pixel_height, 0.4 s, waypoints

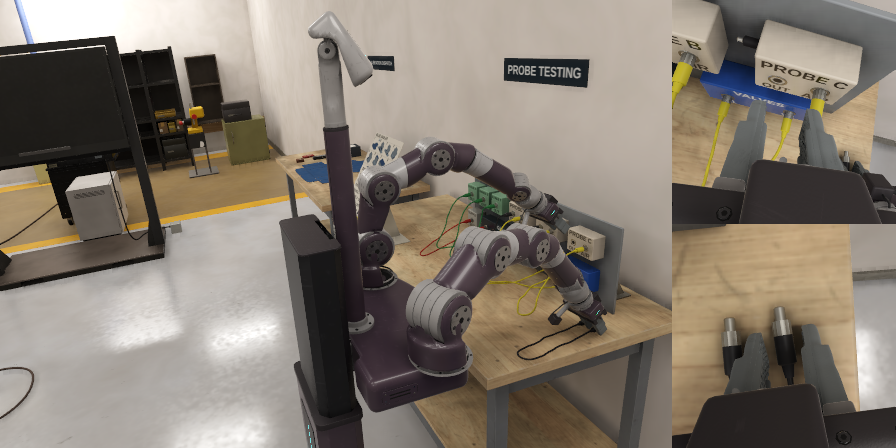R 661 850 1219, 50 84 22, 40 0 -92, 28. L 607 596 1372, 67 69 27, 38 0 -92, 28. Base. Camera 867, -4 35 93, 99 10 0

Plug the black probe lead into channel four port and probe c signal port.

R594326016500500500472 L559225271 B500500500
